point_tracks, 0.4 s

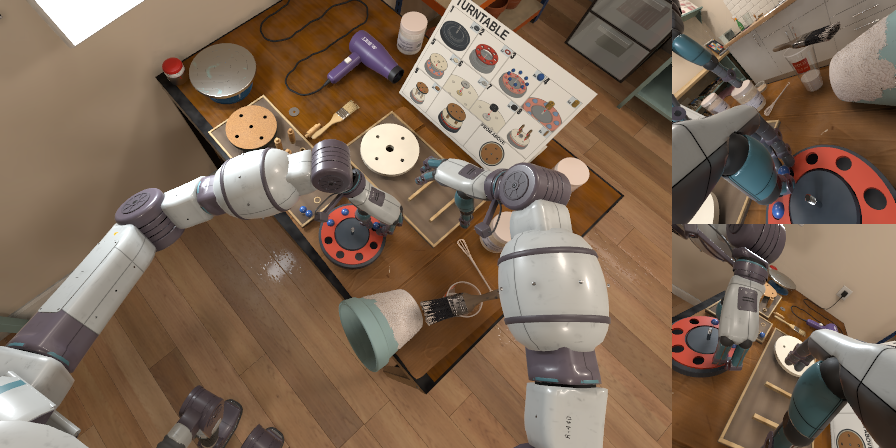R 249 -57 859, 2 34 94, -61 -75 28, 119, tips 21 -14 151, 30 130 153, 6 130 154. L 101 3 941, 1 35 94, -97 -20 9, 12, tips 21 -41 153, 34 -71 154, 9 -76 155. Base. Camera 1695, -1 -34 -94
0: (457.6, 174.8, 0.746)
1: (463.4, 220.9, 0.840)
2: (422.2, 177.2, 0.878)
3: (0.021, -0.014, 0.151)
4: (0.030, 0.130, 0.153)
5: (0.006, 0.130, 0.154)
10: (379.6, 205.9, 0.828)
11: (368.7, 223.0, 0.943)
12: (381.2, 225.5, 0.940)
13: (0.021, -0.041, 0.153)
14: (0.034, -0.071, 0.154)
15: (0.009, -0.076, 0.155)
base: (0.000, 0.000, 0.000)

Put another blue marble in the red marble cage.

3: (0.022, -0.014, 0.152)
4: (0.030, 0.130, 0.154)
10: (379.6, 205.9, 0.828)
11: (367.7, 222.7, 0.943)
12: (382.2, 225.7, 0.939)
13: (0.021, -0.038, 0.153)
14: (0.034, -0.074, 0.154)
15: (0.009, -0.080, 0.155)
